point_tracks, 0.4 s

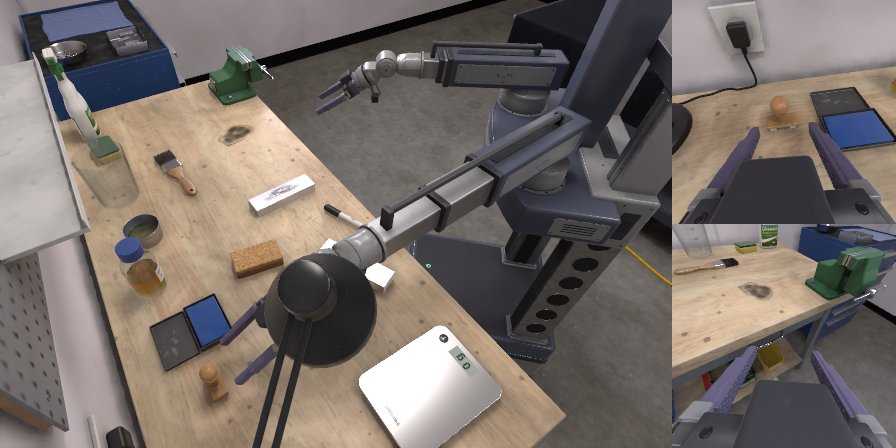R -46 -390 1293, -82 34 47, 7 -74 67, 80. L -184 243 727, -70 69 18, -49 -65 58, 72. Camera 762, 0 -67 -74
0: (351.8, 83.4, 1.237)
1: (319.2, 110.7, 1.259)
2: (322.1, 93.9, 1.326)
10: (278.5, 314.5, 0.705)
11: (225.5, 336.6, 0.754)
12: (242.6, 379.4, 0.700)

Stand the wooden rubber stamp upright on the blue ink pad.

0: (351.8, 83.2, 1.237)
1: (319.2, 110.6, 1.259)
2: (322.2, 93.8, 1.326)
10: (276.5, 315.3, 0.703)
11: (223.5, 337.5, 0.752)
12: (240.6, 380.5, 0.698)
